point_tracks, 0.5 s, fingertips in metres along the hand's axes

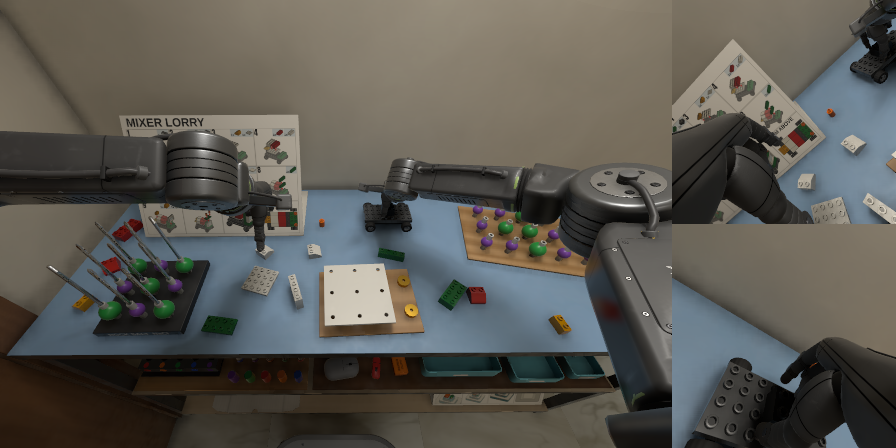R 134 -48 708, -6 64 76, 22 -74 64, 29, tips 13 11 104, 13 68 105, 5 36 63, -8 34 55, -18 33 50. L -127 0 464, 0 70 72, 0 72 -70, 61, tips 13 11 103, 13 -89 104, 5 -37 62, -8 -33 56, -18 -32 50. Base. Head 0 46. Camera 521, 0 -70 -72
0: (394.0, 170.8, 0.617)
1: (382.8, 211.8, 0.693)
2: (384.6, 199.5, 0.724)
3 thumb: (0.013, 0.011, 0.104)
4 index: (0.013, 0.068, 0.105)
5 middle: (0.005, 0.036, 0.063)
6 ring: (-0.008, 0.034, 0.055)
7 little: (-0.018, 0.033, 0.050)
10: (249.0, 166.5, 0.378)
11: (260.4, 240.4, 0.436)
12: (268.9, 208.1, 0.492)
13 thumb: (0.013, 0.011, 0.103)
14 index: (0.013, -0.089, 0.104)
15 middle: (0.005, -0.037, 0.062)
16 ring: (-0.008, -0.033, 0.056)
17 little: (-0.018, -0.032, 0.050)
base: (0.000, 0.000, 0.000)
head: (-0.001, 0.799)

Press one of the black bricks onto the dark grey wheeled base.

0: (396.4, 174.2, 0.617)
1: (383.4, 213.6, 0.697)
2: (390.4, 202.4, 0.724)
3 thumb: (0.011, 0.011, 0.104)
10: (249.4, 166.3, 0.379)
11: (260.6, 240.1, 0.437)
12: (269.1, 208.0, 0.493)
13 thumb: (0.013, 0.010, 0.103)
15 middle: (0.005, -0.036, 0.063)
